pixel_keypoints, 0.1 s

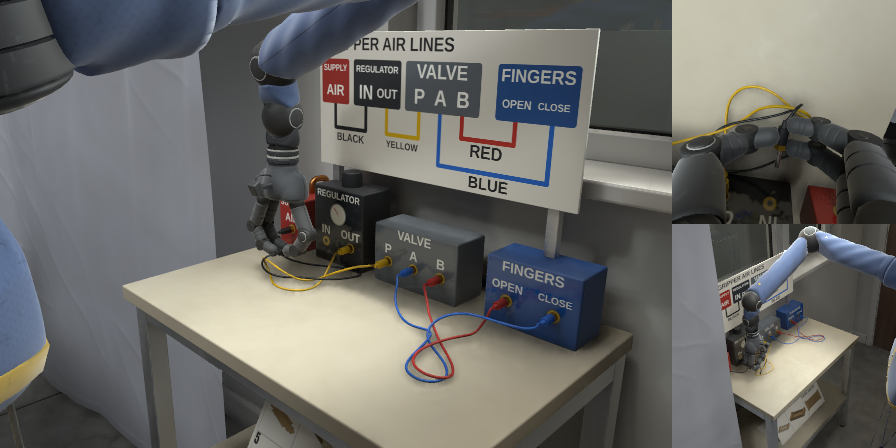R -104 58 1186, -3 96 26, -77 -19 61, 7, tips 0 -17 158, 15 12 160, -15 13 160. Camera 447, -1 -96 -29

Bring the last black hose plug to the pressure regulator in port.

R449455505453546508445542504t500508495i500492496m500493496
